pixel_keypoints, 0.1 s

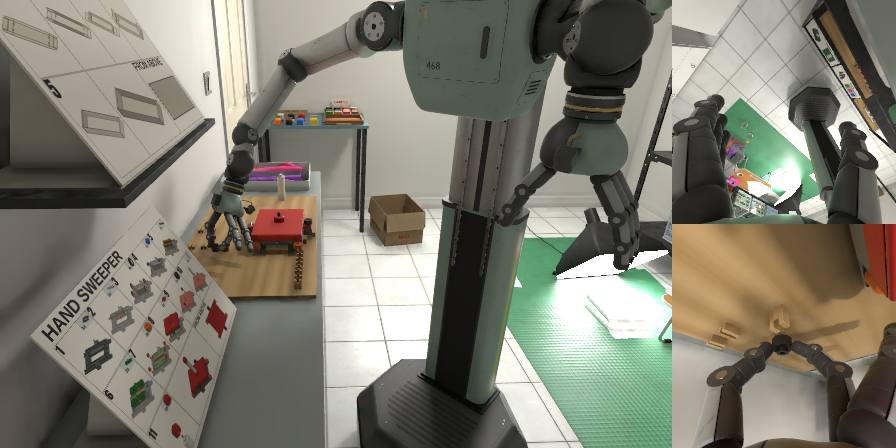R -331 54 1223, -27 96 -3, 82 22 -52, 21, tips 0 -22 147, 23 103 128, 0 16 147, -23 103 128. L 294 11 570, 0 91 41, -72 -29 63, 126, tips 0 76 145, 23 -74 147, 0 -74 147, -23 -74 147. Base. Camera 1400, 0 -91 -41

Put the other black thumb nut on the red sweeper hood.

R391455495377516493383519498t500507499i500500500m500493498r500500500 L746375500670488500788538500 B500500500
